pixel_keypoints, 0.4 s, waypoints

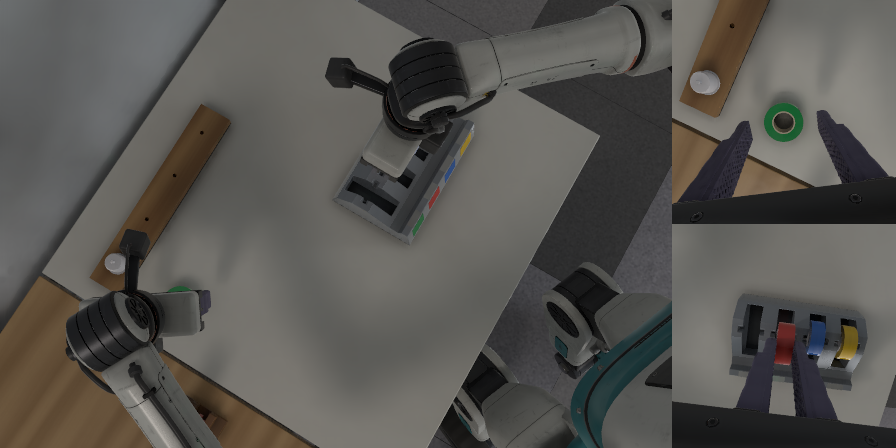R 74 -94 875, -4 15 99, 51 -85 15, 18. L -220 106 910, 0 1 100, 100 -7 0, 74. Base. Camera 971, -1 -18 -98

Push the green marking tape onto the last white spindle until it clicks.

R569351500551400501559381498 L314632501372611501302619500 B500500500
